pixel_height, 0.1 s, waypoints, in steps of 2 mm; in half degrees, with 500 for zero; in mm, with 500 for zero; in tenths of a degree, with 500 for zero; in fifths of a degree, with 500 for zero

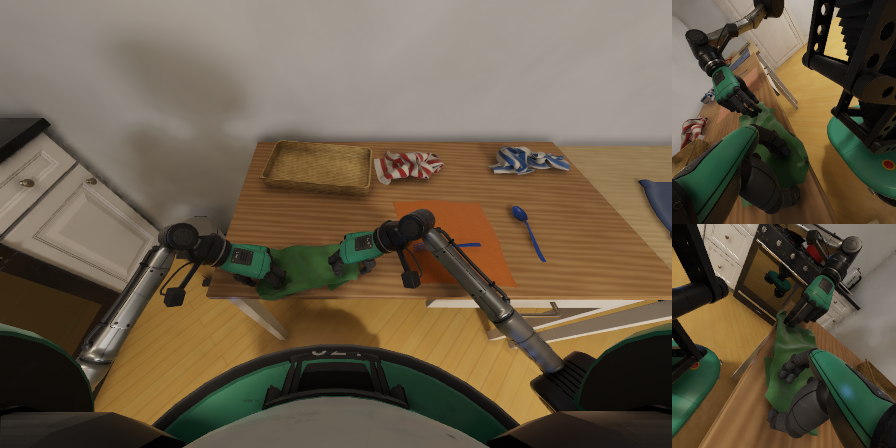R 40 535 235, -4 100 1, -100 -4 4, 45, tips 15 17 124, 23 77 125, 7 77 125, -10 40 66, -22 39 59. L -178 538 202, 2 100 1, -100 2 0, 45, tips 15 -17 124, 24 -77 126, 7 -77 126, -10 -41 66, -21 -39 59. Base. Head 0 52. Camera 1377, 0 82 58, 100 0 0

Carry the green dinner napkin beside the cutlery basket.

R350270418500501500500t500500500i500500500m500500500r500500499l500500500 L264283417500500500501t501500501i500499500m500500500r500500500l500500500 B500501500 E505497
